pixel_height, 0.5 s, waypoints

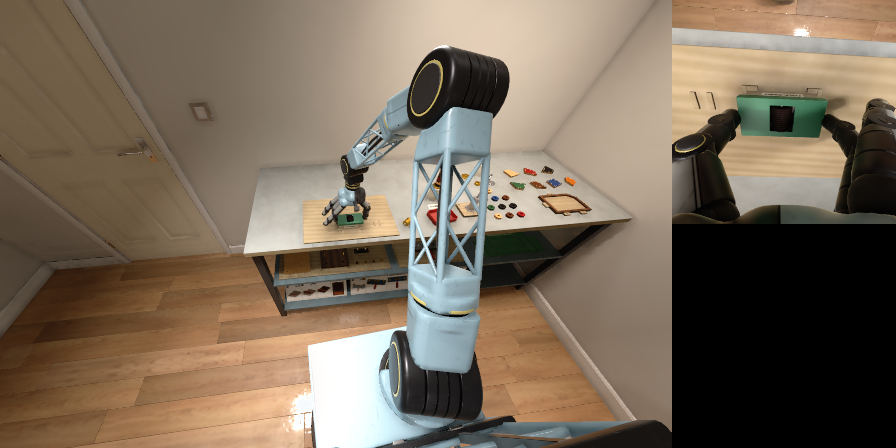R 62 741 706, -2 100 0, -99 -2 -11, 111, tips 0 -71 177, 30 112 168, 0 63 179, -30 113 166. Camera 804, 0 75 67, 100 0 0

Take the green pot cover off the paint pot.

R348205098500500500485t500517501i500496502m500477499r500485509
